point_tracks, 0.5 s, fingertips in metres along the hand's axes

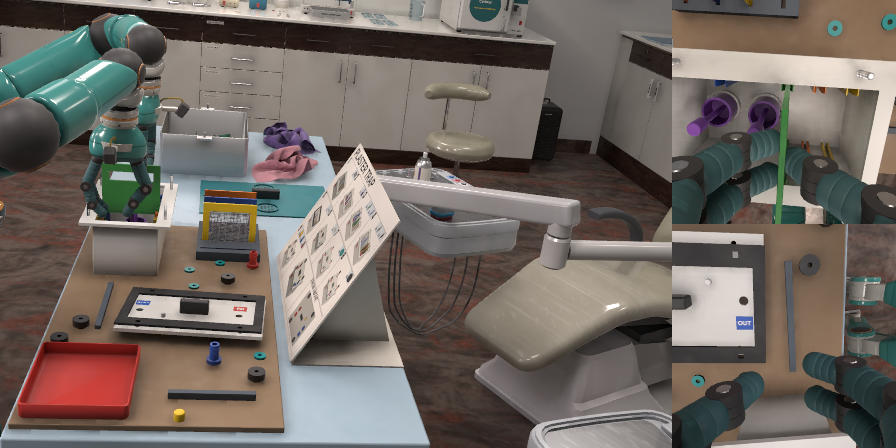R -373 -28 1389, -14 92 37, -98 -9 -16, 24, tips 0 -21 145, 12 20 147, -12 20 146. L -373 -114 1586, -12 90 41, 12 42 -90, 0, tips 0 7 145, 12 -9 146, -12 -9 146. Base. Camera 720, 10 -92 -37
0: (117.4, 138.7, 1.344)
1: (127.5, 207.7, 1.392)
2: (100.9, 205.3, 1.385)
3 thumb: (0.000, -0.021, 0.145)
4 index: (0.012, 0.020, 0.147)
5 middle: (-0.012, 0.020, 0.146)
10: (143.2, 104.3, 1.537)
11: (141.2, 166.1, 1.577)
12: (142.2, 162.3, 1.595)
13 thumb: (0.000, 0.007, 0.145)
14 index: (0.012, -0.009, 0.146)
15 middle: (-0.012, -0.009, 0.146)
base: (0.000, 0.000, 0.000)

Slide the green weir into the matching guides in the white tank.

0: (117.4, 138.8, 1.344)
1: (127.6, 207.8, 1.392)
2: (100.9, 205.4, 1.385)
10: (143.2, 138.9, 1.562)
11: (141.2, 198.8, 1.602)
12: (142.2, 194.8, 1.620)
13 thumb: (0.000, -0.003, 0.139)
14 index: (0.012, -0.001, 0.142)
15 middle: (-0.012, 0.000, 0.142)
